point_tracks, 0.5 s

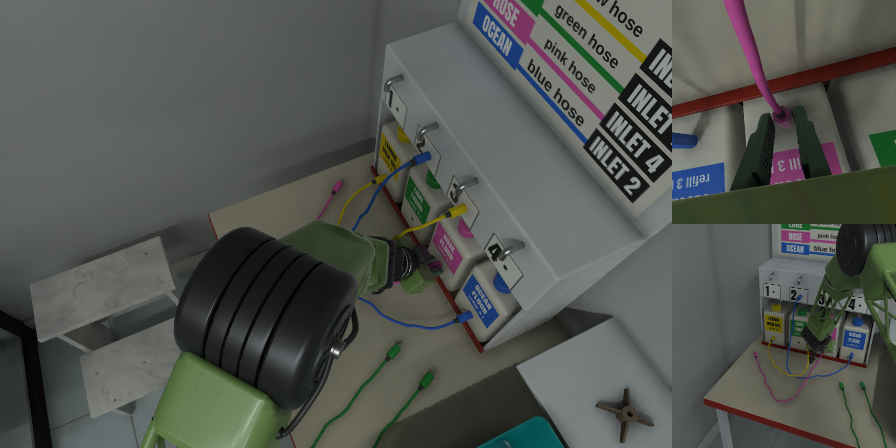R 218 92 1045, 64 9 76, -41 -80 45, 24. Base. Camera 1015, -1 -48 -88
0: (405.4, 263.5, 0.954)
1: (439.5, 273.5, 1.035)
2: (429.4, 256.8, 1.055)
base: (0.000, 0.000, 0.000)

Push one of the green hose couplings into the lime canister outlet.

0: (400.0, 264.3, 0.940)
1: (435.6, 275.3, 1.020)
2: (424.4, 256.5, 1.042)
